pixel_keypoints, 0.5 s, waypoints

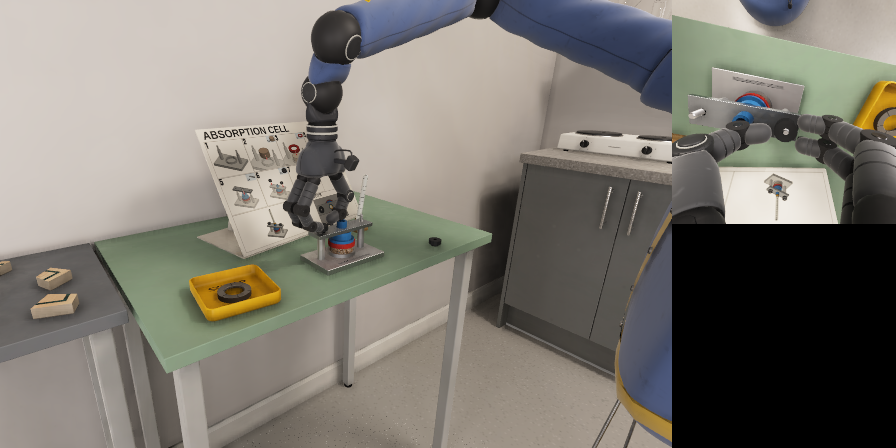R -28 5 822, -1 94 33, -69 23 -68, 29, tips 0 -26 158, 15 25 160, -15 25 160. Base. Camera 359, 1 -94 -33

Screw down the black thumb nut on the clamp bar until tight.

R484417501483497507486508493t500500501i500500500m500500500 B500500500
